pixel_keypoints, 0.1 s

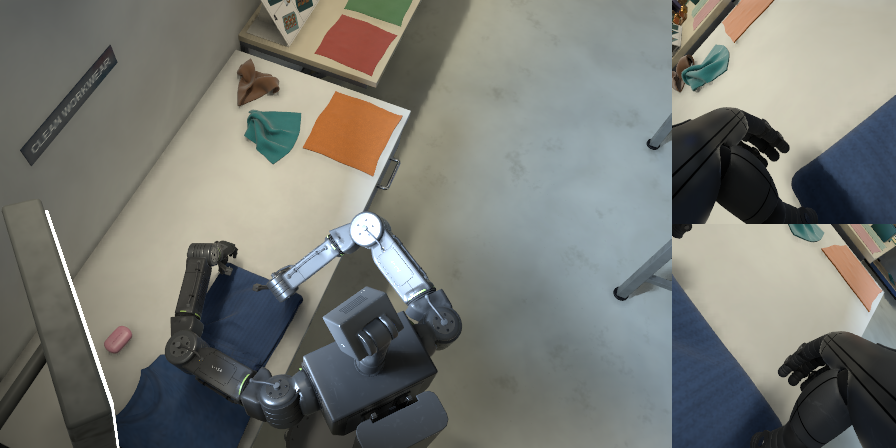R -154 197 1893, -6 59 81, 16 -79 59, 54, tips 13 6 104, 18 73 105, 4 73 105, -11 73 102, -23 74 92. L -341 123 1932, -8 58 81, -40 73 -56, 55, tips 13 -6 104, 18 -73 105, 4 -73 105, -11 -73 102, -23 -75 92. Base. Camera 2641, 3 -49 -87

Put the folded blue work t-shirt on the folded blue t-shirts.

R450561504447605505453578502t500500500i500500500m500500500r500500500l500501500 L390523503388566504398543502t500500500i500500500m500500500r500500500l500500500 B500500500
